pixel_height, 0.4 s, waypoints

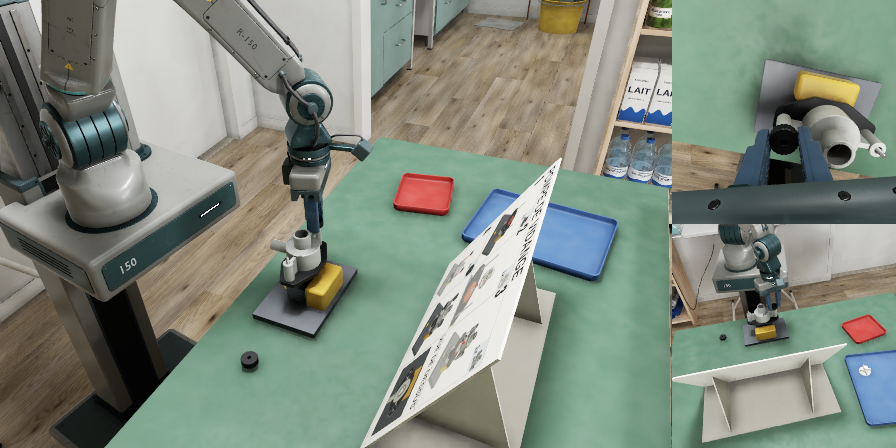R -59 538 759, 0 100 0, -15 0 -99, 26. Camera 674, -3 59 81, 100 4 0

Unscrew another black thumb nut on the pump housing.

R314219136500539500515
